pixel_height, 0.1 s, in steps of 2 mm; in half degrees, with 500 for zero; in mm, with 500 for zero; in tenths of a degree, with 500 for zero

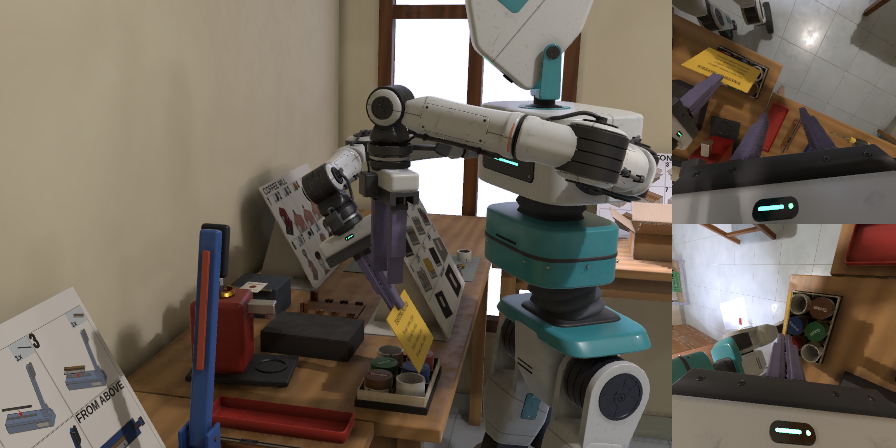R 112 489 1413, 52 84 -13, -81 54 22, 1. L 83 368 1228, 0 100 0, 30 0 -95, 58. Base. Camera 1457, 0 23 97, 100 -1 0

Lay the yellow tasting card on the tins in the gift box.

R394307481499500500499 L386268545 B500500500
